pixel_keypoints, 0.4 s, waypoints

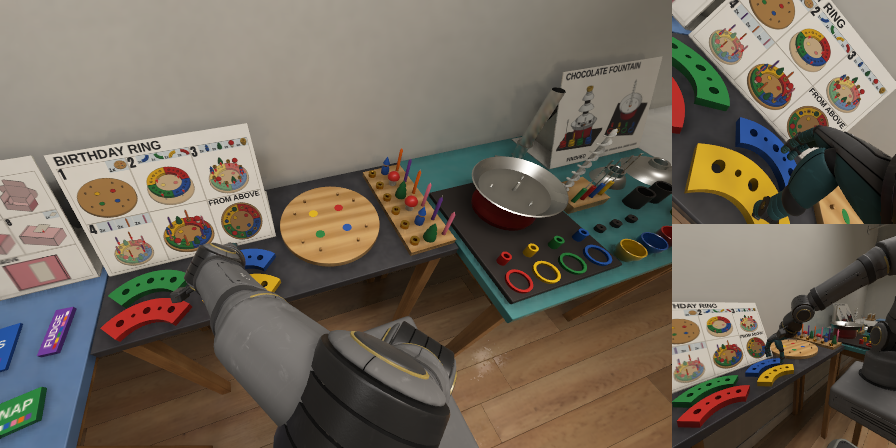R -227 109 614, 0 63 78, -30 -74 60, 64, tips 13 1 104, 18 78 105, 4 78 105. Base. Camera 617, 0 -63 -78

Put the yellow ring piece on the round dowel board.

R380530502399601498396550505t500499500i500499500m500500500 B500500500
